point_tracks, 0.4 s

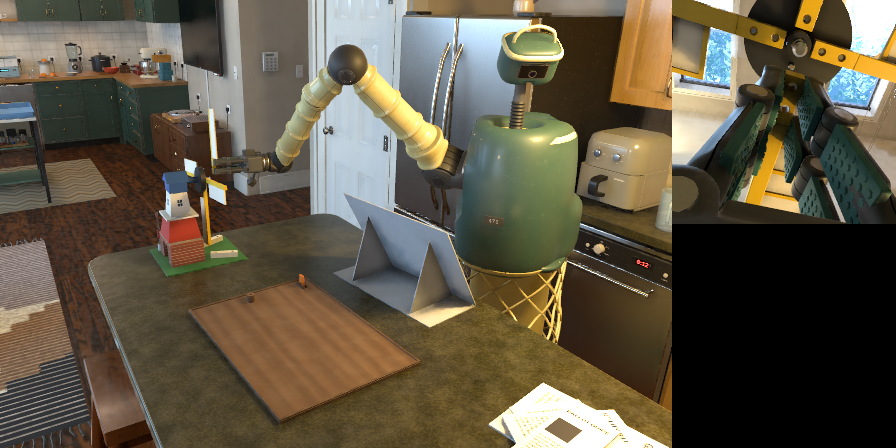R -396 -193 1882, -87 13 -47, 49 18 -85, 13. Base. Camera 797, 0 -93 -36
0: (250.6, 162.6, 1.939)
1: (215.3, 165.0, 1.896)
2: (218.4, 165.9, 1.868)
base: (0.000, 0.000, 0.000)

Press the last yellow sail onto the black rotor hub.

0: (246.1, 163.4, 1.929)
1: (211.0, 166.0, 1.881)
2: (212.8, 166.6, 1.864)
base: (0.000, 0.000, -0.001)
